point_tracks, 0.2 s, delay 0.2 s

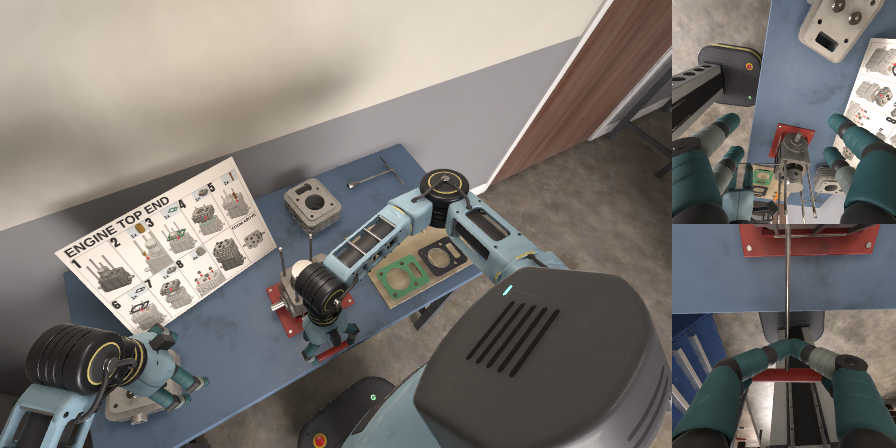R -18 256 757, 4 67 74, 88 -38 30, 0, tips 19 1 125, 19 9 128, -19 45 131, -19 -40 131. L -266 239 591, 9 41 91, -68 -63 36, 82, tips 19 49 131, 19 -49 131, -19 -49 131, -19 49 131. Base. Camera 923, 6 -54 -84
0: (323.3, 315.4, 0.668)
1: (322.7, 344.2, 0.754)
2: (330.9, 339.8, 0.760)
3: (0.019, 0.001, 0.125)
4: (0.019, 0.009, 0.128)
5: (-0.019, 0.045, 0.131)
6: (-0.019, -0.040, 0.131)
10: (132.7, 361.7, 0.482)
11: (161.2, 342.6, 0.609)
12: (193.1, 390.2, 0.572)
13: (0.019, 0.049, 0.131)
14: (0.019, -0.049, 0.131)
15: (-0.019, -0.049, 0.131)
16: (-0.019, 0.049, 0.131)
base: (0.000, 0.000, 0.000)

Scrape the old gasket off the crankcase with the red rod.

0: (333.2, 309.6, 0.679)
1: (331.9, 339.4, 0.763)
2: (340.0, 335.1, 0.769)
3: (0.019, 0.028, 0.102)
4: (0.019, -0.034, 0.083)
5: (-0.019, -0.024, 0.094)
6: (-0.019, 0.024, 0.093)
10: (133.0, 361.3, 0.482)
11: (161.3, 342.3, 0.609)
12: (193.3, 390.0, 0.572)
13: (0.019, 0.050, 0.131)
